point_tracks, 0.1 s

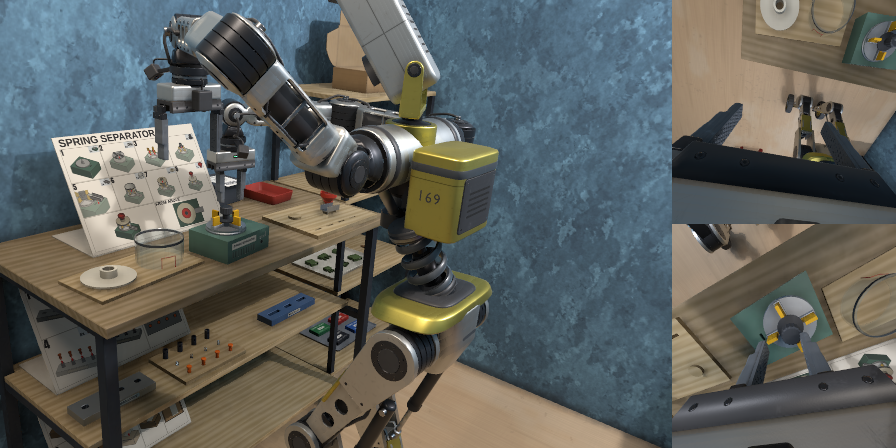R -265 -71 1433, -8 94 33, -75 16 -64, 44. L -275 -141 1075, -8 94 33, 61 -22 76, 110. Base. Camera 573, 8 -94 -33
0: (230.4, 148.0, 1.394)
1: (240.4, 193.3, 1.454)
2: (218.2, 196.6, 1.413)
10: (188.8, 82.9, 1.035)
11: (215.9, 144.2, 1.124)
12: (160.0, 152.2, 1.025)
base: (0.000, 0.000, 0.000)

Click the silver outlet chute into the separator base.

0: (238.2, 143.0, 1.413)
1: (246.7, 187.5, 1.476)
2: (227.1, 191.5, 1.429)
10: (188.8, 82.9, 1.035)
11: (215.9, 144.2, 1.124)
12: (160.1, 152.1, 1.026)
